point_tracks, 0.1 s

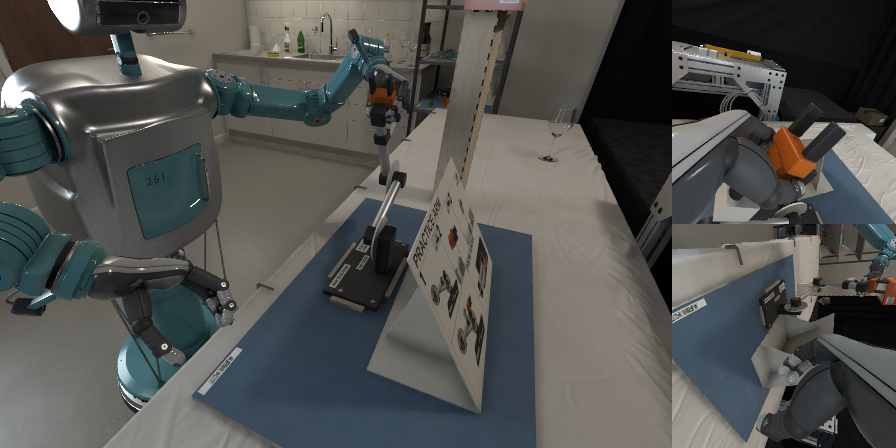R -171 139 427, 58 81 6, 54 -44 72, 55, tips 16 12 124, 21 82 125, 5 81 125. L 100 -242 739, -35 88 -32, -91 -24 35, 26, tips 14 -24 124, 20 -65 125, 4 -65 126. Base. Camera 558, 1 -85 -53
0: (140.1, 257.0, 0.419)
1: (172.9, 355.1, 0.400)
2: (222.2, 314.8, 0.453)
3: (0.016, 0.012, 0.124)
4: (0.021, 0.082, 0.125)
5: (0.005, 0.081, 0.125)
10: (397.0, 71.4, 0.778)
11: (370.8, 110.8, 0.748)
12: (390.9, 113.3, 0.731)
13: (0.014, -0.024, 0.124)
14: (0.020, -0.065, 0.125)
15: (0.004, -0.065, 0.126)
base: (0.000, 0.000, 0.000)

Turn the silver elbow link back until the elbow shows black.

0: (140.0, 257.0, 0.419)
1: (172.7, 355.2, 0.399)
2: (222.2, 314.6, 0.454)
3: (0.016, 0.011, 0.124)
5: (0.005, 0.082, 0.125)
10: (393.5, 74.6, 0.759)
11: (370.7, 119.2, 0.737)
12: (384.5, 121.0, 0.726)
13: (0.014, -0.053, 0.114)
14: (0.020, -0.046, 0.119)
15: (0.005, -0.053, 0.121)
